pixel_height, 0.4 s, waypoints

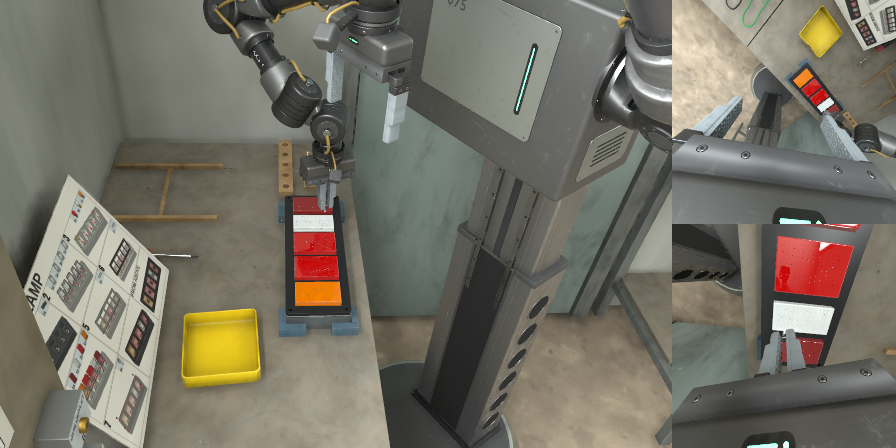R 27 862 1050, 1 100 -1, -92 0 -39, 8. L 60 426 714, 0 100 0, -61 0 79, 110. Base. Camera 967, 4 66 75, 100 -6 0

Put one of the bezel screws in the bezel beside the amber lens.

R337249104501470501492 L361111541500500500500 B500500500
